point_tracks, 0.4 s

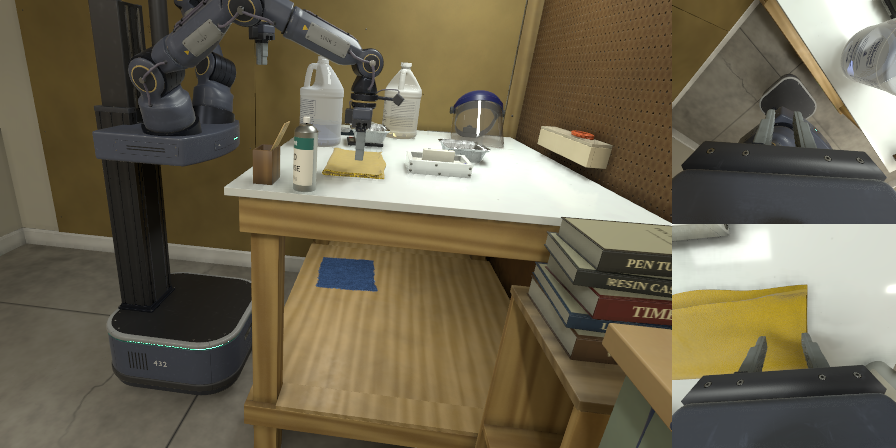R 63 -187 1095, -6 93 35, -10 35 -93, 50. L -275 -603 1530, -6 93 35, 62 31 -72, 26. Camera 1124, 6 -93 -35
0: (362.6, 105.8, 1.052)
1: (359.3, 150.2, 1.127)
2: (358.1, 155.1, 1.062)
10: (260.7, 24.7, 1.488)
11: (263.8, 60.5, 1.513)
12: (257.8, 60.2, 1.547)

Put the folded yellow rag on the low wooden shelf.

0: (361.7, 114.9, 1.061)
1: (358.5, 158.4, 1.136)
2: (357.3, 163.7, 1.071)
10: (260.7, 24.7, 1.488)
11: (263.8, 60.5, 1.514)
12: (257.8, 60.2, 1.547)
